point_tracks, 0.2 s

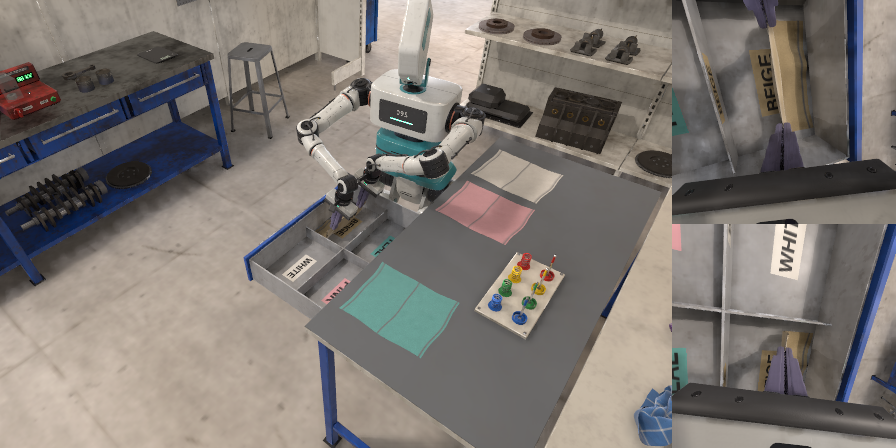R -8 6 1908, -20 59 78, -74 -61 27, 2. L 105 -88 2006, -20 58 79, -74 -61 27, 2. Base. Camera 2052, -2 -74 -67
0: (339.0, 206.6, 1.814)
1: (335.0, 226.1, 1.905)
2: (331.0, 222.9, 1.911)
10: (366.2, 184.8, 1.911)
11: (357.3, 201.3, 2.009)
12: (361.2, 204.3, 2.003)
base: (0.000, 0.000, 0.000)

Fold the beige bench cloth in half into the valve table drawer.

0: (342.0, 210.0, 1.815)
1: (337.3, 229.2, 1.906)
2: (333.7, 226.2, 1.911)
10: (368.6, 188.4, 1.913)
11: (359.6, 204.6, 2.011)
12: (363.2, 207.5, 2.005)
